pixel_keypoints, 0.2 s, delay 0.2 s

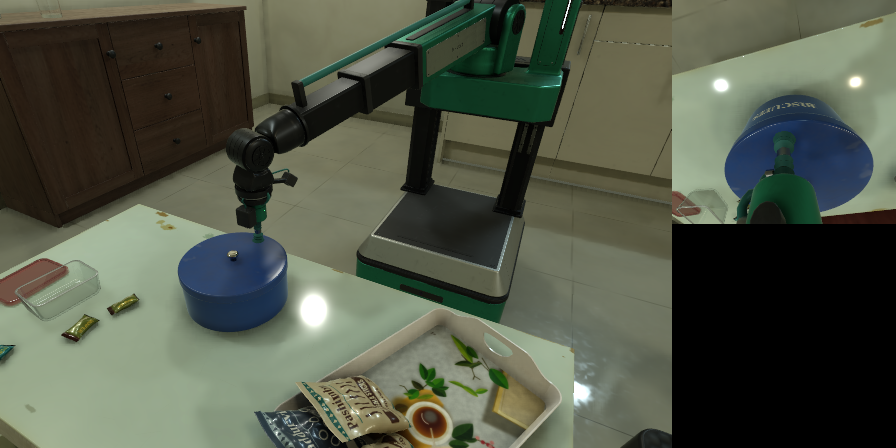R -156 34 825, -2 85 52, 89 25 -38, 40. Camera 548, 2 -85 -52

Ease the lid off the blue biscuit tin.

R417436491
